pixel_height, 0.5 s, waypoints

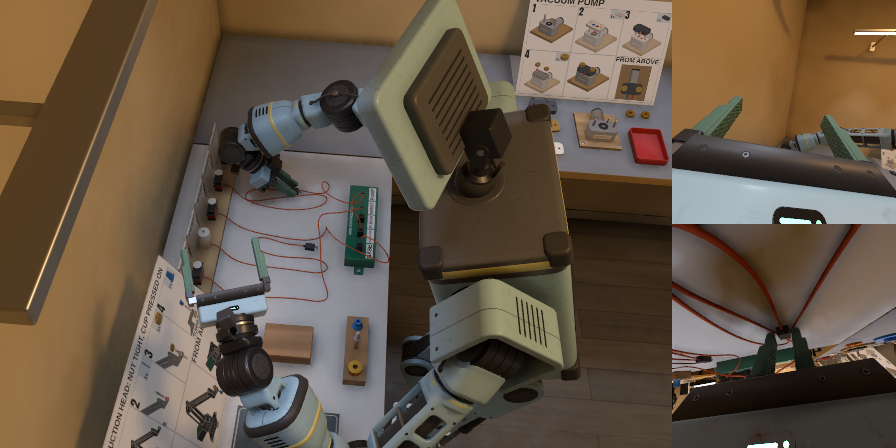R -70 1444 1226, 71 71 -6, 8 0 100, 22. L -164 995 701, -25 -34 91, 96 6 28, 110. Base. Camera 1462, 3 79 61, 100 -3 0

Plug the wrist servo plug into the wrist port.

R290185032500500500478 L220250468 B500500500
